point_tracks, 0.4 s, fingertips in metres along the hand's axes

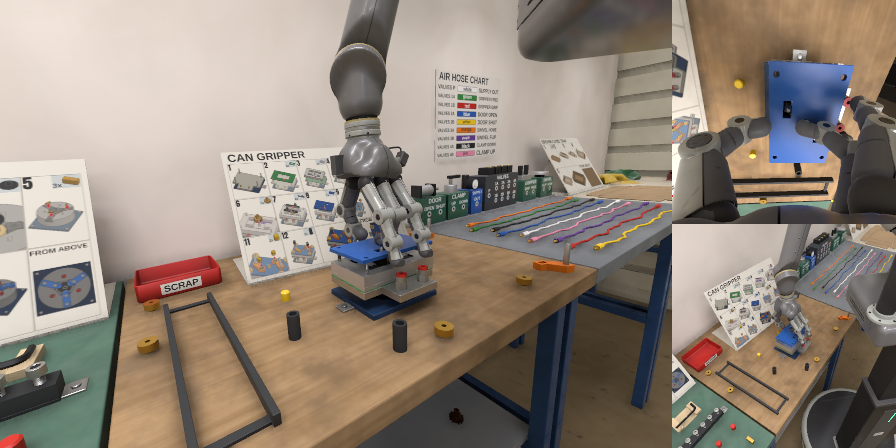R 62 29 536, 10 98 17, 54 9 -84, 29, tips 0 -28 159, 30 95 176, 0 25 161, -30 94 176. Base. Camera 241, -6 -97 -22
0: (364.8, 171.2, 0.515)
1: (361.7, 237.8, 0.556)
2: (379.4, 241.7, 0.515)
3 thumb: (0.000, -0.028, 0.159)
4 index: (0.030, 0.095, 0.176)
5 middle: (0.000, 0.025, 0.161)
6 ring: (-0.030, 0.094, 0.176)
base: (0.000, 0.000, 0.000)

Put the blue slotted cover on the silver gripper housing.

0: (365.4, 175.0, 0.516)
1: (364.8, 241.7, 0.551)
2: (377.2, 244.6, 0.522)
3 thumb: (0.000, -0.014, 0.152)
5 middle: (0.000, 0.002, 0.147)
